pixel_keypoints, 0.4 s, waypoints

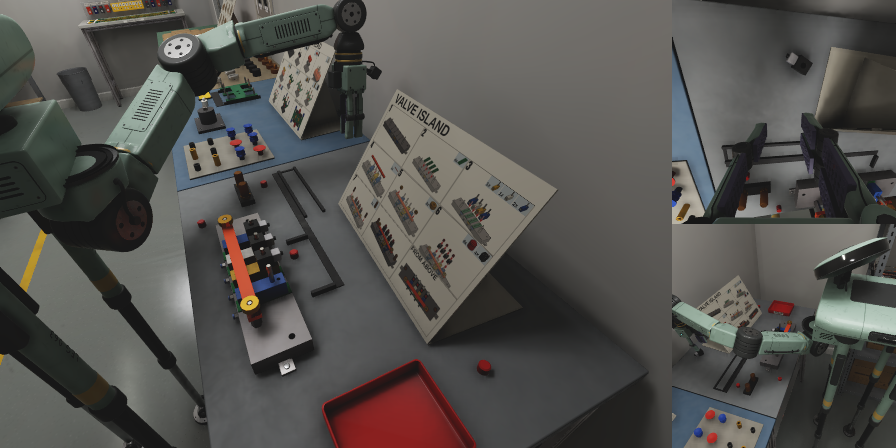R 32 -244 864, 2 87 49, 42 44 -79, 42. Base. Camera 517, -6 -77 -64

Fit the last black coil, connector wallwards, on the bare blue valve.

R543305526530377505553379538 B500500500
